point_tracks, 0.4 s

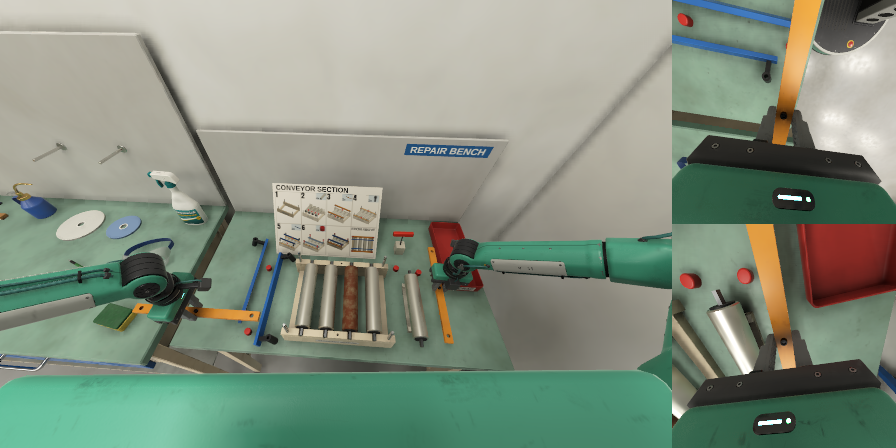R 363 223 784, 0 65 76, 99 9 -7, 24. L -387 238 613, 0 65 76, -6 76 -64, 24. Base. Camera 1674, 0 -65 -76
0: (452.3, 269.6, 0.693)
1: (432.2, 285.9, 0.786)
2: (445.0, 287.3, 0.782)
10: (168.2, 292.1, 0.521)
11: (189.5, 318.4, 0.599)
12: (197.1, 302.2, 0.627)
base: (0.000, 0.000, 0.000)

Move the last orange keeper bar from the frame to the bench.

0: (450.5, 276.5, 0.720)
1: (434.6, 291.8, 0.812)
2: (440.3, 292.2, 0.811)
10: (168.1, 292.0, 0.521)
11: (191.5, 313.9, 0.606)
12: (195.0, 306.3, 0.619)
